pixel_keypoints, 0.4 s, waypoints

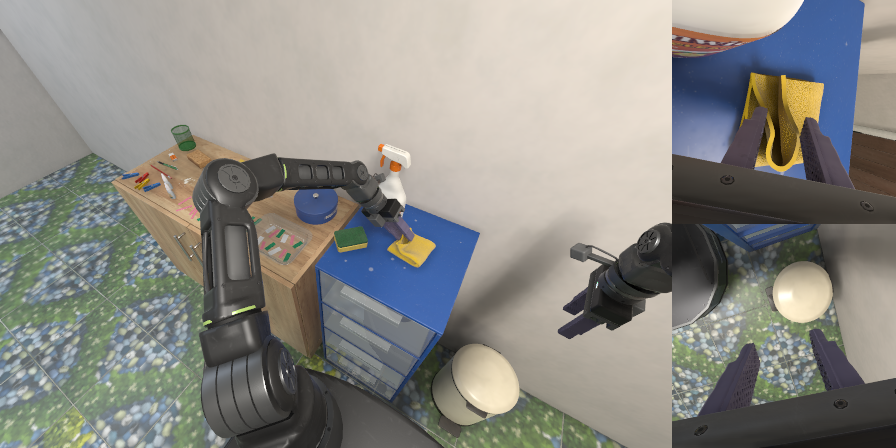R 503 207 617, 2 65 76, 59 -62 52, 52. L 205 34 865, 62 61 49, 59 4 -81, 36. Camera 721, 0 -66 -75

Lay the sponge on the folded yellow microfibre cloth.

L536454473567503461543493499
